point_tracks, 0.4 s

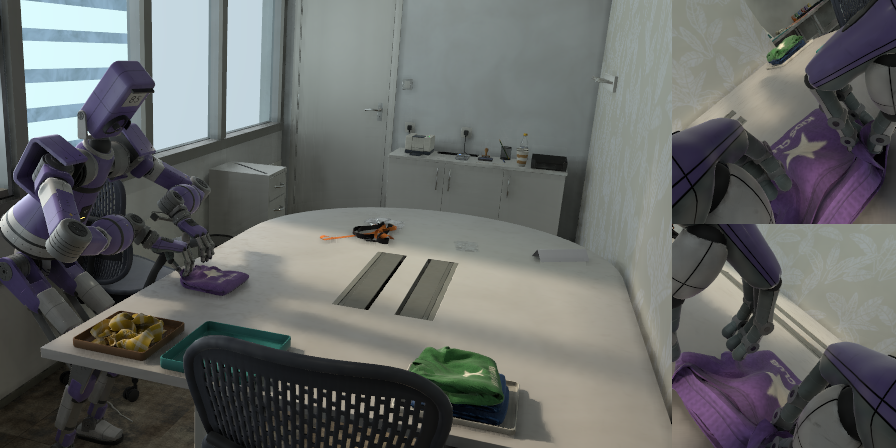R -488 153 2187, 29 92 28, 95 -31 2, 2, tips 16 36 125, 22 52 126, 2 54 126, -13 48 122. L -467 116 2279, 14 98 11, -80 5 60, 47, tips 15 -16 124, 21 -78 125, 4 -78 126, -12 -78 122. Base. Camera 782, 6 -96 -26
0: (170.9, 236.4, 2.153)
1: (180.8, 271.2, 2.187)
2: (187.3, 269.2, 2.187)
3: (0.016, 0.036, 0.125)
4: (0.022, 0.052, 0.126)
5: (0.002, 0.054, 0.126)
6: (-0.013, 0.048, 0.122)
10: (190.5, 222.4, 2.266)
11: (189.8, 257.5, 2.299)
12: (203.3, 257.2, 2.259)
13: (0.015, -0.016, 0.124)
14: (0.021, -0.078, 0.125)
15: (0.004, -0.078, 0.126)
16: (-0.012, -0.078, 0.122)
base: (0.000, 0.000, 0.000)

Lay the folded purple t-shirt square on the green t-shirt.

0: (170.9, 236.4, 2.154)
1: (181.1, 271.1, 2.187)
2: (187.1, 269.2, 2.187)
3: (0.019, 0.069, 0.110)
4: (0.018, 0.029, 0.115)
5: (0.004, 0.042, 0.120)
6: (-0.013, 0.047, 0.122)
10: (190.9, 230.5, 2.270)
11: (189.7, 265.3, 2.305)
12: (203.3, 265.4, 2.266)
15: (0.004, -0.078, 0.125)
